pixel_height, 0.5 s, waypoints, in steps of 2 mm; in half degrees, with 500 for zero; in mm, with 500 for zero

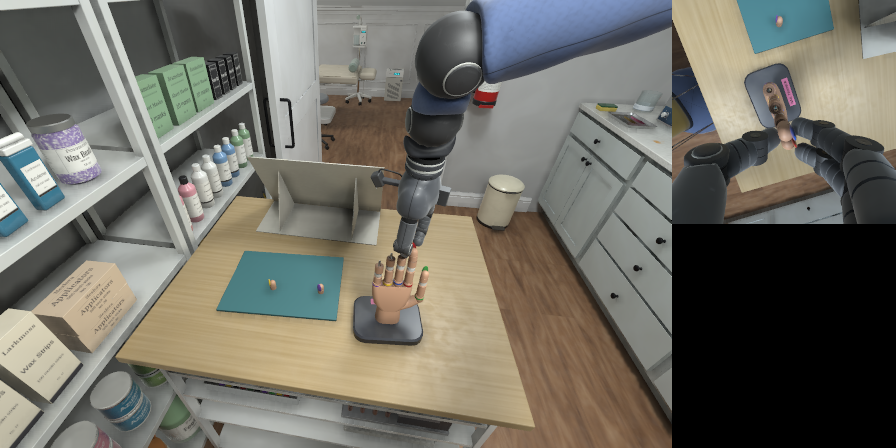R 144 419 471, 2 99 10, 45 -10 89, 13, tips 0 -15 176, 15 17 178, -15 24 177. Camera 1569, 0 62 79, 100 0 0

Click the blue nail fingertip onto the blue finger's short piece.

R405251565500500500490t500510496i500485494m500515501
